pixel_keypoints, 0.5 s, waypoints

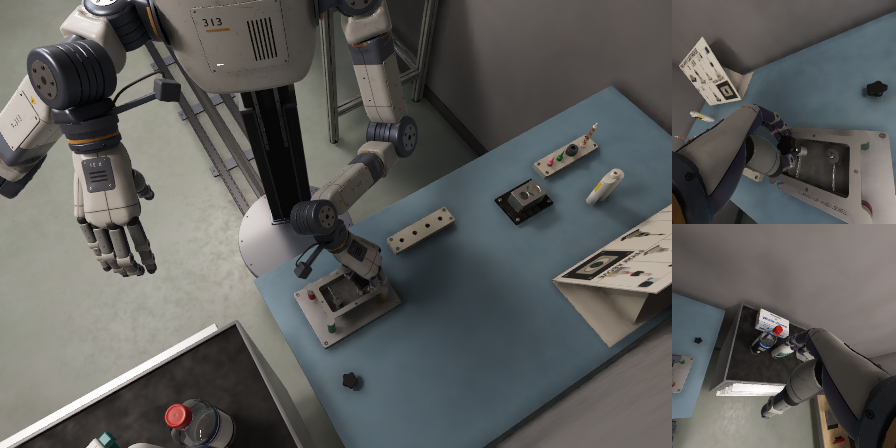R -266 7 695, 4 47 88, 15 87 -47, 96, tips 15 -12 123, 21 106 124, 4 106 125, -13 107 122, -28 104 102. L 56 126 1107, 4 47 88, -92 -33 22, 24, tips 16 -29 124, 24 -68 125, 6 -68 125, -10 -43 56, -22 -42 51. Base. Camera 1156, -4 -47 -88

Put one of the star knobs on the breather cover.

R274437500 L524552505518580503530587506t502480494i498510497m500510496r500500500l501501501 B500500500
